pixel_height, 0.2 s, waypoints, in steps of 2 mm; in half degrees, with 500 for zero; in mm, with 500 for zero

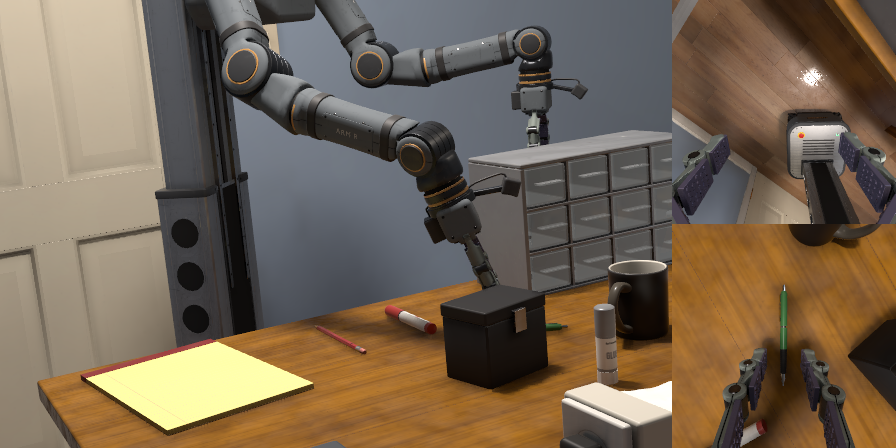R 189 396 1436, 35 94 -3, -8 0 -100, 37. L 380 300 2048, 0 100 0, -33 0 -94, 106. Camera 1222, -2 19 98, 100 10 0

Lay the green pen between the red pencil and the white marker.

R493290413500500500500 L539157461500500500500
